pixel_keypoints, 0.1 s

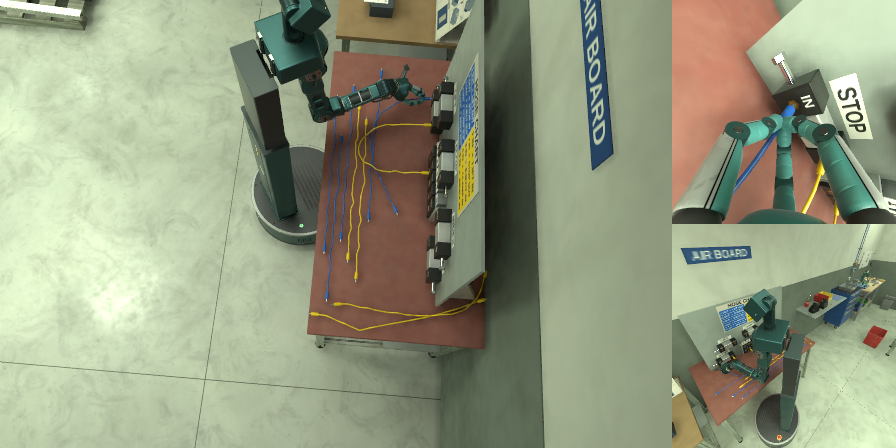R 373 -552 2325, 85 21 48, 21 71 -68, 0, tips 0 -10 153, 4 2 152, -9 5 154. Base. Camera 2122, 3 -30 -95

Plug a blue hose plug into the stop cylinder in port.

R563297500585309498586311501t500509496i493496496m510494494 B500500500
